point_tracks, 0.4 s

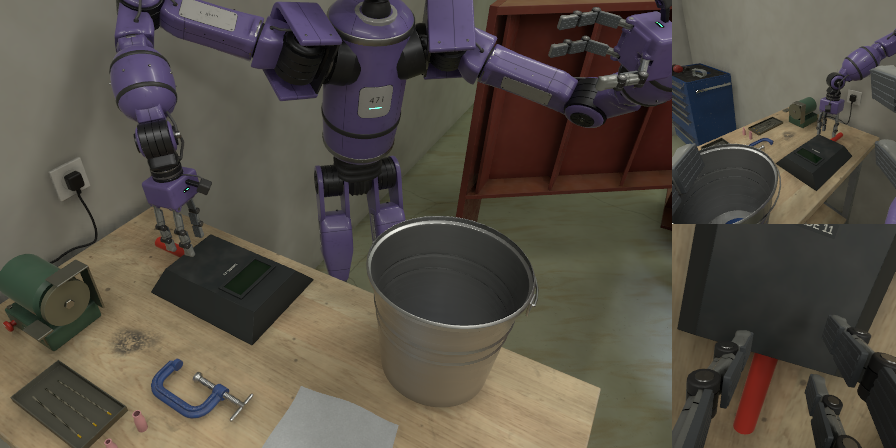R -338 30 1165, 9 81 58, -44 55 -71, 53. L 399 -274 849, -97 19 -11, -22 -75 62, 128. Camera 833, -1 -80 -60
0: (173.0, 191.8, 1.096)
1: (197.6, 227.4, 1.191)
2: (176.8, 245.6, 1.139)
10: (639.7, 47.4, 0.862)
11: (552.7, 35.6, 0.895)
12: (598.2, 84.5, 0.803)

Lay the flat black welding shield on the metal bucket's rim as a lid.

0: (155.3, 181.7, 1.129)
1: (178.4, 217.0, 1.226)
2: (155.5, 233.3, 1.176)
10: (639.8, 47.4, 0.862)
11: (552.8, 35.6, 0.895)
12: (598.4, 84.5, 0.803)
